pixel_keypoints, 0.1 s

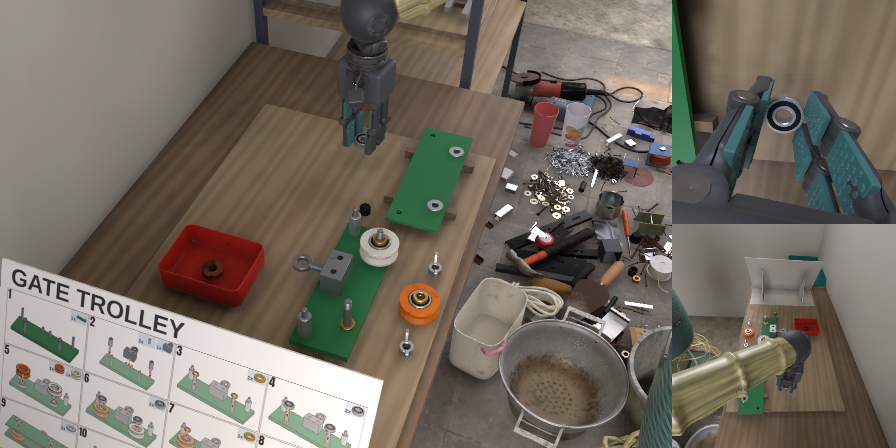R 47 -151 1281, 0 70 71, -85 -38 36, 29. Camera 875, 1 -70 -72

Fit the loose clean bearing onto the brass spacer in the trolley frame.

R528287461533384466518374461
